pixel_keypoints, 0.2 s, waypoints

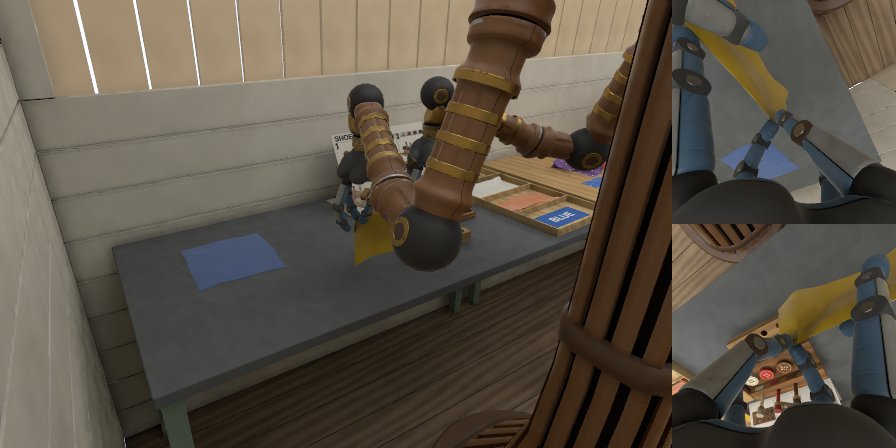R 249 -61 1186, 1 91 42, -72 -29 64, 0, tips 0 3 175, 123 0 175, 1 22 175, -123 0 175. L 70 -14 1091, 2 91 42, 64 32 -70, 0, tips 0 -4 177, 128 0 172, 0 -24 175, -55 0 179. Base. Camera 640, -1 -91 -42

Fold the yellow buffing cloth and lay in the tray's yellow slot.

R594401500t500502498i506500495m499496498r494500495 L527422500531493498523487502t500496498i501500499m500506497r500500500 B499435500
